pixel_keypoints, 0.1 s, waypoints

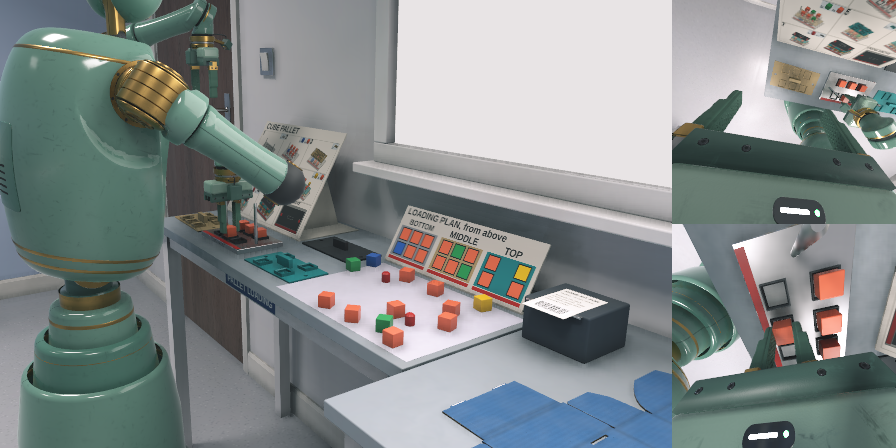R -266 8 1563, -1 97 25, 82 -14 56, 24. L -369 -370 1758, 0 97 25, 56 21 -80, 110. Base. Camera 441, 0 -97 -25

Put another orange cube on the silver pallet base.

R392435501388506502400504499 L367237500 B500501500
